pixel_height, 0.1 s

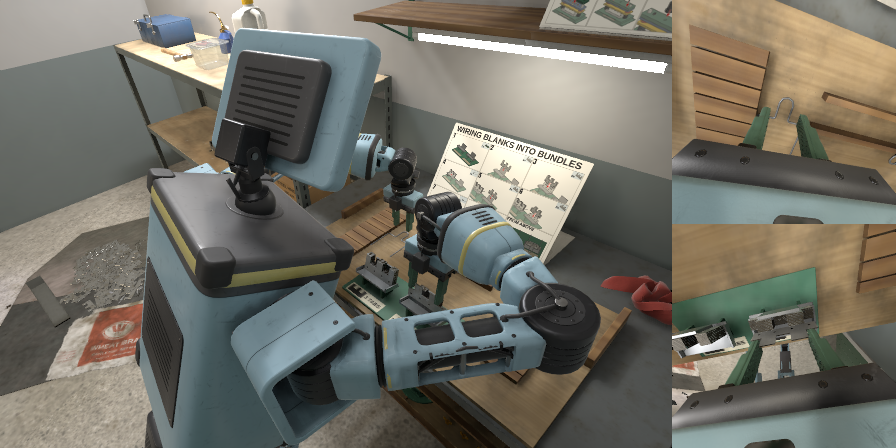R 138 676 629, -10 99 -8, 65 0 -76, 64. L 133 744 970, 0 100 -1, 69 -1 -72, 38. Base. Camera 800, -6 60 80, 100 10 0

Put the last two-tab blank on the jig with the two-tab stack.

R424289124500500500490 L401225051501506500500
